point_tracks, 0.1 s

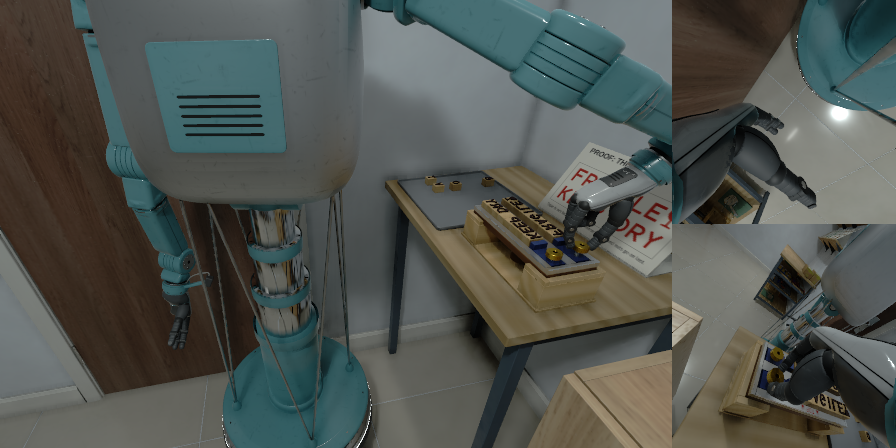R 425 32 607, -4 85 52, -100 -8 5, 10, tips 15 28 124, 15 63 125, 7 45 63. L -415 309 906, -2 92 -40, 23 -38 -90, 96, tips 15 12 123, 21 -106 124, 4 -106 125. Base. Camera 1268, -3 -85 -52
0: (611.3, 177.9, 0.544)
1: (588.9, 242.0, 0.606)
2: (570.9, 240.7, 0.608)
3: (0.015, 0.028, 0.124)
4: (0.015, 0.063, 0.125)
5: (0.007, 0.045, 0.063)
10: (184.0, 295.7, 0.954)
11: (170.6, 340.1, 0.854)
12: (178.9, 343.7, 0.958)
13: (0.015, 0.012, 0.123)
14: (0.021, -0.106, 0.124)
15: (0.004, -0.106, 0.125)
base: (0.000, 0.000, 0.000)

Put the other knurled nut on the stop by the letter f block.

0: (611.2, 179.3, 0.545)
1: (585.8, 242.9, 0.608)
2: (574.0, 242.0, 0.608)
3: (0.016, 0.035, 0.123)
4: (0.016, 0.056, 0.123)
